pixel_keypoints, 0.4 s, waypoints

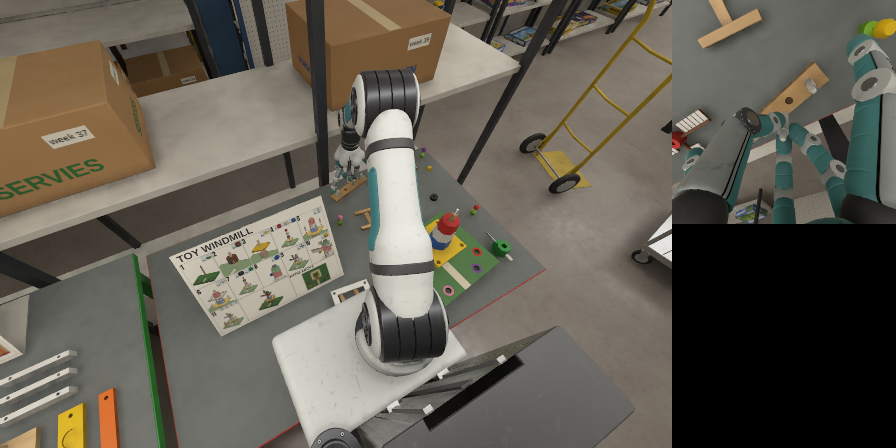R 48 -182 1057, 0 54 84, -55 -70 45, 7, tips 0 -11 146, 90 -29 144, 7 9 147, -7 10 147, -100 -32 140. Base. Camera 888, 0 -55 -83

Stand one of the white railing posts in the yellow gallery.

R524399451523439457521434454t500508495i500500500m495494496r505494496l500500500 B500500500
